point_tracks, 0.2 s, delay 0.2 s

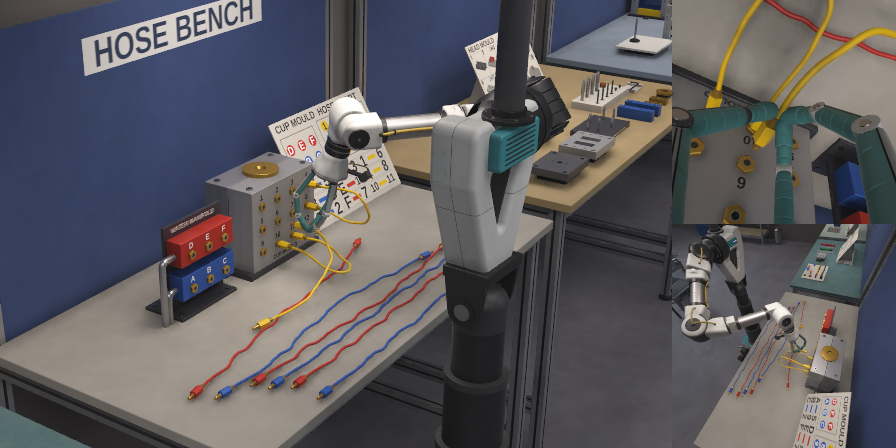R -63 9 2553, -31 84 45, -56 22 -80, 0, tips 0 -12 198, 1 2 199, -5 3 196. Base. Camera 1159, 0 -92 -40
0: (323.9, 183.0, 2.499)
1: (310.6, 225.8, 2.561)
2: (305.6, 227.7, 2.545)
3: (0.000, -0.012, 0.198)
4: (0.001, 0.002, 0.199)
5: (-0.005, 0.003, 0.196)
base: (0.000, 0.000, 0.000)

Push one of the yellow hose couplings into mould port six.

0: (312.8, 181.2, 2.511)
1: (306.0, 222.0, 2.592)
2: (289.2, 228.5, 2.537)
3: (0.000, 0.018, 0.185)
4: (-0.036, -0.021, 0.174)
5: (0.027, -0.016, 0.177)
